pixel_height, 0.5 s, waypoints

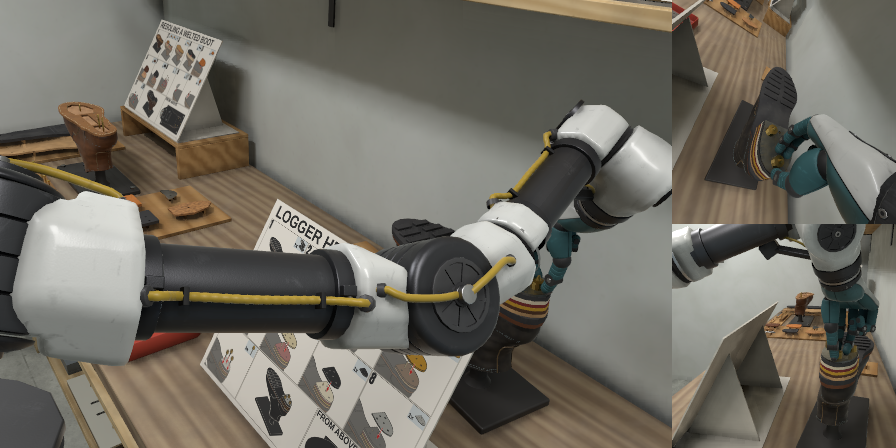R 295 420 714, 0 100 0, -27 0 96, 21, tips 15 29 124, 24 64 125, 7 64 125, -10 40 65, -21 39 59. Base. Camera 658, 2 44 90, 100 -4 0

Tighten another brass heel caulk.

R539277238500494499500t500500500i500499500m500499500r500500501l499500500 B500500501
